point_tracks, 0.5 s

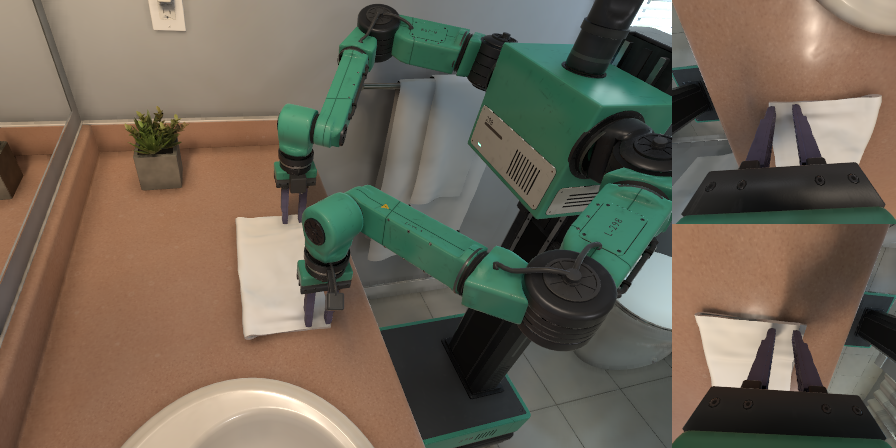R -96 -15 910, -11 74 66, 96 -9 26, 24. L -31 167 726, -11 74 66, -96 9 -26, 24. Camera 625, 11 -74 -66
0: (294.2, 171.8, 0.831)
1: (282.1, 217.1, 0.905)
2: (301.6, 215.4, 0.916)
10: (323.3, 272.3, 0.646)
11: (305.1, 318.9, 0.720)
12: (329.2, 315.1, 0.732)

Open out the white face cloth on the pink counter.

0: (293.8, 172.3, 0.832)
1: (283.6, 217.4, 0.907)
2: (299.6, 215.9, 0.916)
10: (322.7, 273.6, 0.648)
11: (307.0, 319.7, 0.723)
12: (327.3, 316.4, 0.733)
